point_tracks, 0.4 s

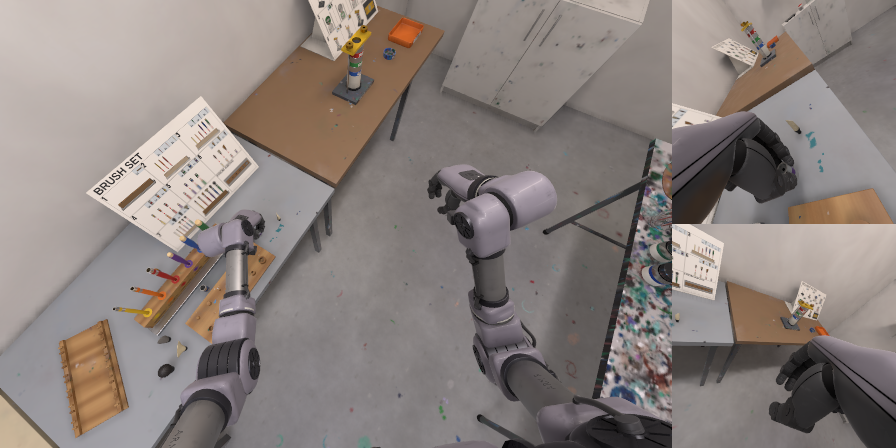R 237 -52 632, -1 38 92, -24 -90 37, 24, tips 15 27 124, 22 66 125, 5 66 125, -11 40 66, -27 38 60. L -260 26 917, 0 38 93, -29 89 -36, 8, tips 15 -34 124, 21 -56 125, 5 -57 125, -11 -40 61, -27 -38 55. Base. Head -14 68. Camera 1685, 0 -38 -93
0: (459.6, 171.4, 0.521)
1: (440.9, 208.6, 0.624)
2: (433.9, 192.2, 0.640)
3: (0.015, 0.027, 0.124)
4: (0.022, 0.066, 0.125)
5: (0.005, 0.066, 0.125)
6: (-0.011, 0.040, 0.066)
7: (-0.027, 0.038, 0.060)
10: (246.8, 216.6, 0.806)
11: (255.9, 234.6, 0.912)
12: (259.2, 227.2, 0.922)
13: (0.015, -0.034, 0.124)
14: (0.021, -0.056, 0.125)
15: (0.005, -0.057, 0.125)
16: (-0.011, -0.040, 0.061)
17: (-0.027, -0.038, 0.055)
base: (0.000, 0.000, 0.000)
head: (-0.236, 1.182)

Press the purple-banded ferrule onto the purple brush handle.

0: (459.5, 171.4, 0.521)
1: (440.9, 208.7, 0.624)
2: (433.8, 192.1, 0.640)
4: (0.023, 0.066, 0.125)
6: (-0.011, 0.040, 0.065)
7: (-0.027, 0.038, 0.059)
10: (245.8, 215.4, 0.799)
11: (255.6, 232.7, 0.906)
12: (258.0, 227.3, 0.913)
13: (0.017, -0.051, 0.118)
14: (0.020, -0.047, 0.122)
15: (0.005, -0.048, 0.121)
16: (-0.011, -0.041, 0.056)
17: (-0.027, -0.039, 0.053)
